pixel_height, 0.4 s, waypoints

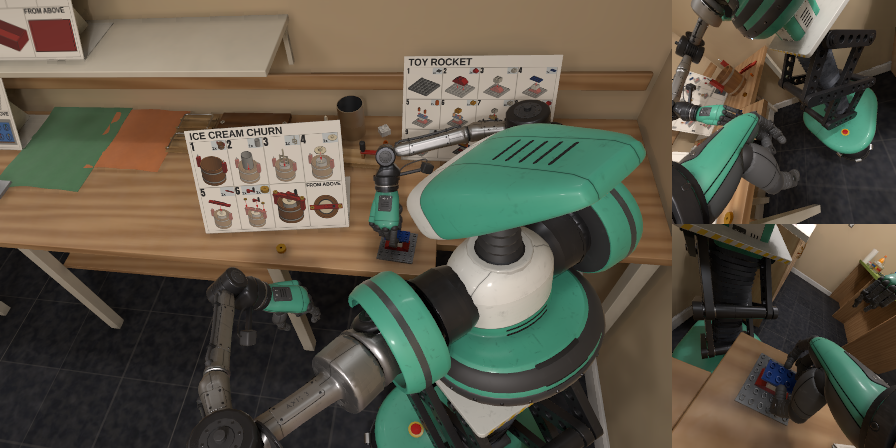R 33 1027 718, 14 99 -4, -25 0 -97, 16, tips 17 25 107, 18 67 108, 7 45 63, -10 43 56, -22 42 51. L -198 954 455, 0 100 0, -97 0 -26, 29, tips 15 -16 124, 15 -77 125, 6 -43 74, -10 -40 66, -22 -39 59. Base. Camera 1076, -10 79 60, 99 12 0

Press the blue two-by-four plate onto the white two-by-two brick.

R396237046500499500485t500507497i501491496m500500500r500500500l500500500 L300321122500500500501t500500500i500500500m500499499r500499499l500500499 B500500501
